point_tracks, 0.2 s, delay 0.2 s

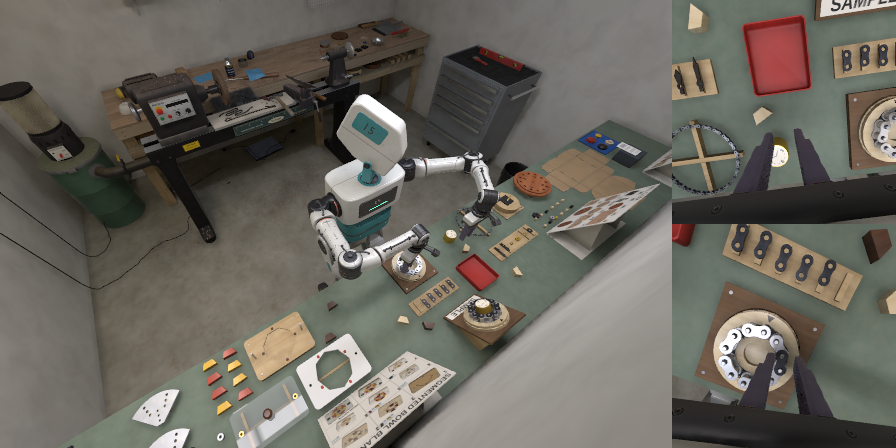R 322 196 1297, 1 61 79, -67 59 -45, 30. L 600 54 1328, 0 61 79, -84 43 -33, 32. Base. Camera 2095, -1 -61 -79
0: (411.3, 252.2, 1.202)
1: (409.1, 262.7, 1.308)
2: (402.9, 270.0, 1.286)
10: (474.0, 218.4, 1.233)
11: (460.3, 237.1, 1.320)
12: (468.0, 232.1, 1.337)
base: (0.000, 0.000, 0.000)

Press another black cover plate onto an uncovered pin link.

0: (422.2, 263.2, 1.158)
1: (419.4, 273.5, 1.262)
2: (412.2, 280.5, 1.242)
10: (474.0, 218.5, 1.233)
11: (460.3, 237.1, 1.320)
12: (468.0, 232.1, 1.337)
